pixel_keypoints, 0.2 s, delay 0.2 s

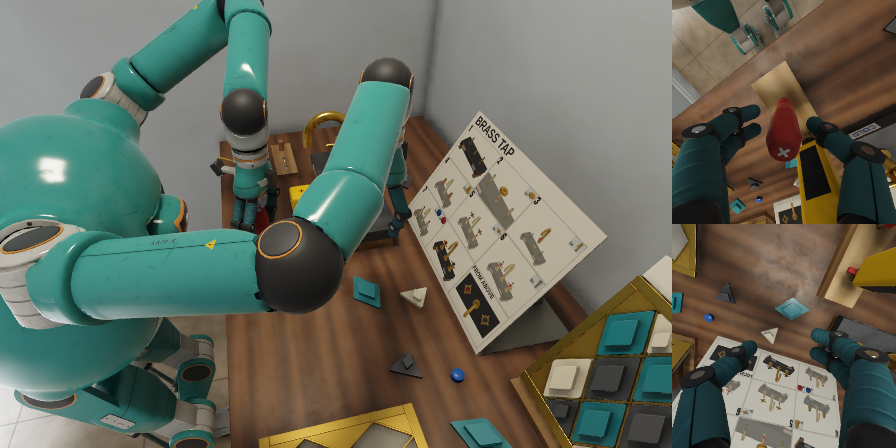R 73 -11 731, 2 76 65, -57 -53 63, 59, tips 0 -39 146, 12 37 146, -12 37 146. L -144 3 820, 0 77 64, 39 -59 71, 50, tips 0 34 145, 12 -34 146, -12 -34 146. Base. Camera 692, -2 -76 -65

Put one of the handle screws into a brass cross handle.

R545400500557508498526471502t500500500i500500500m500500500 L418425505434489502417518507t500497500i500503500m500503500 B500500500
